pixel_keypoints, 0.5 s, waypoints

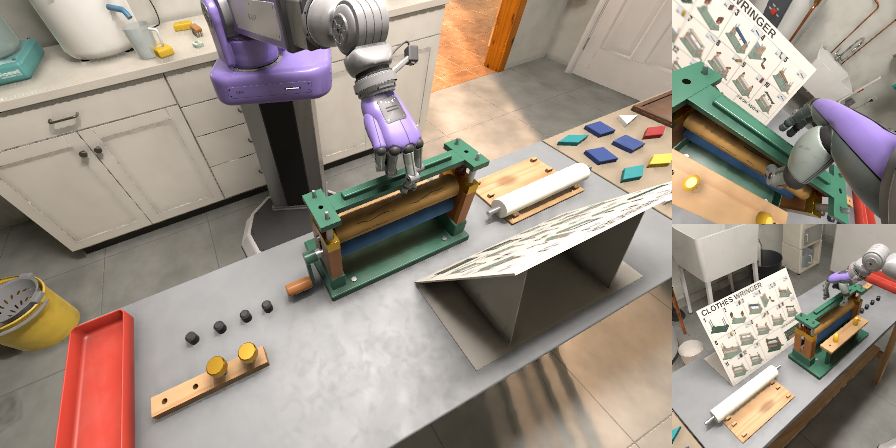R 108 -90 531, 7 64 76, 42 68 -61, 55, tips 15 13 122, 23 83 123, 6 83 123, -8 32 78, -18 32 70. Base. Camera 586, -7 -65 -76

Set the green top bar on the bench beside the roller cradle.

R568333510t500500500i500500500m500500500r500500500l500500501 B500500500
